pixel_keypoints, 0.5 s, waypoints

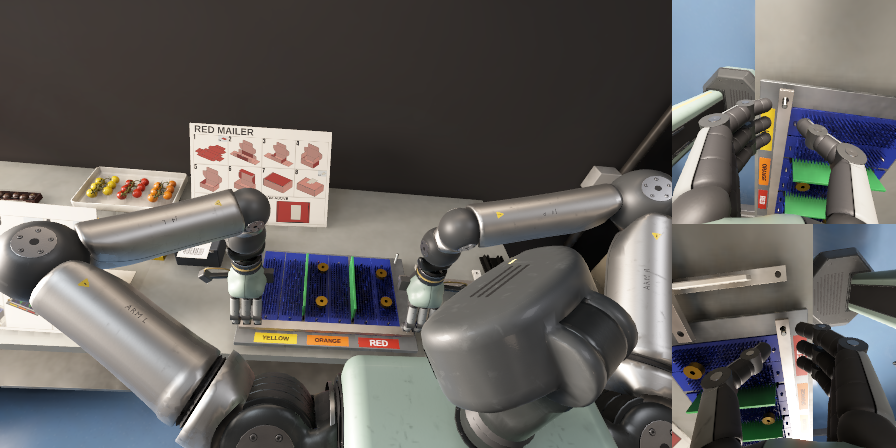R 181 217 866, -9 74 66, -2 66 -75, 29, tips 0 -24 145, 23 22 146, 0 22 147, -23 22 146. L -197 192 840, -12 75 65, -5 -66 75, 29, tips 0 24 145, 23 -22 146, 0 -23 147, -23 -22 146. Base. Camera 806, 11 -72 -68

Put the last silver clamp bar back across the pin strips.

R628566525616605520606625523t500499500i500502500m500502500r500502500 L454550527446591520461614530t500500500i500498500m500499500r500498500 B500500500
